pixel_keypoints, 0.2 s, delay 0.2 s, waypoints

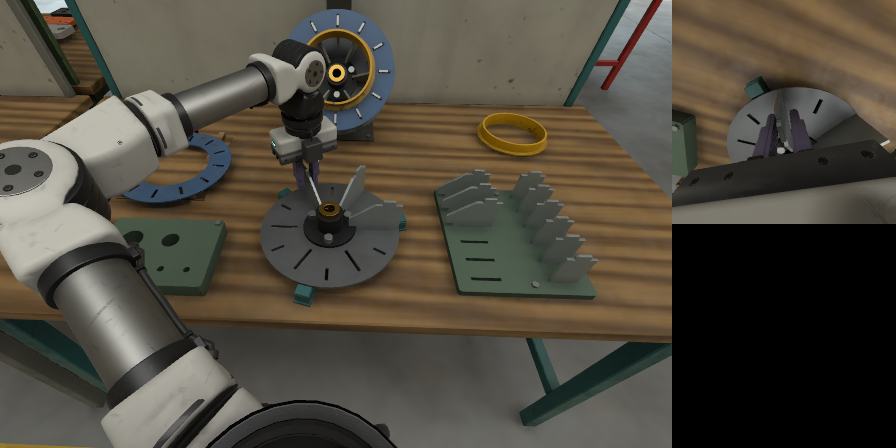R -58 -85 665, 0 68 73, 88 -34 32, 18. Base. Camera 501, 0 -68 -73

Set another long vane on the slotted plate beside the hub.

R465329456461420462478411462
